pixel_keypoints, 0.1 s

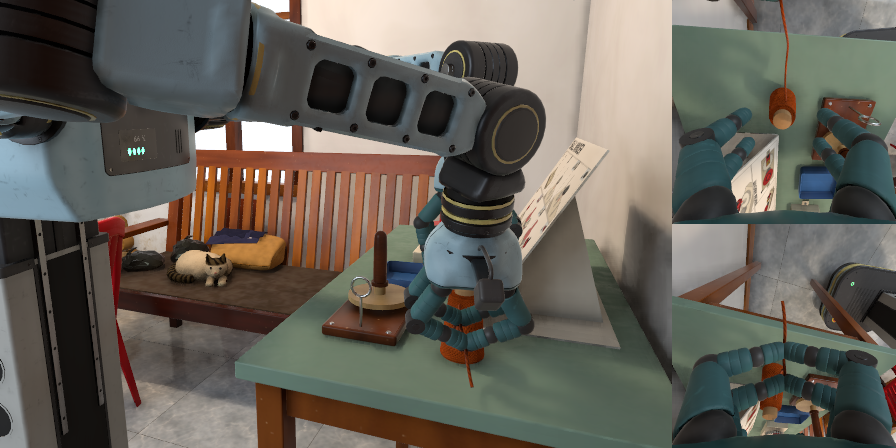R 126 118 484, 3 89 45, -100 -1 9, 0, tips 19 -5 108, 19 5 108, -19 5 108, -19 -5 108. L 162 40 606, 0 98 21, -95 -7 30, 67, tips 19 42 131, 19 -41 131, -19 -42 131, -19 42 131. Base. Camera 304, 0 -98 -21

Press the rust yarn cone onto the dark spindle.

R619501466627661476606657484t500513489i500481482m500482481r500518481 L634403500591542501666552499t500499500i500500500m500500500r500500500 B500500500
